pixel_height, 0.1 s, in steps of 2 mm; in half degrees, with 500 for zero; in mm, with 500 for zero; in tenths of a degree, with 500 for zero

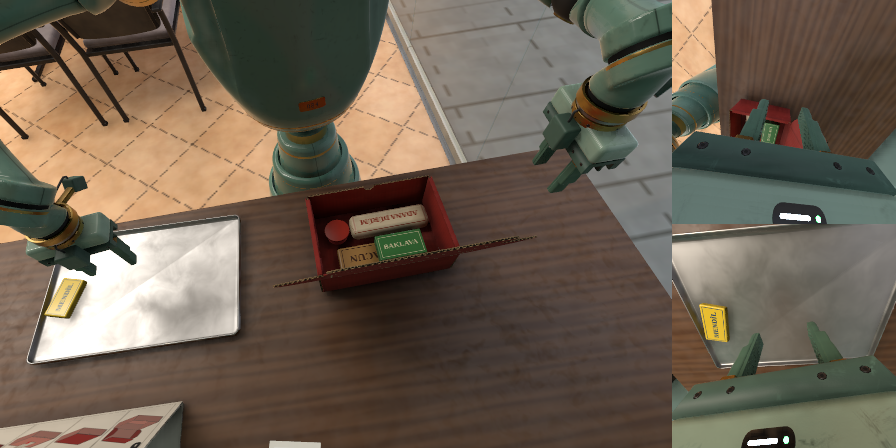R -445 575 262, 0 100 0, 96 0 29, 63. L 307 441 340, 0 100 4, 17 4 -98, 43. Base. Camera 1482, -4 86 50, 100 5 0

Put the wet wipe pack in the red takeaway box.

R090268450500511500500 L549170521 B500500500
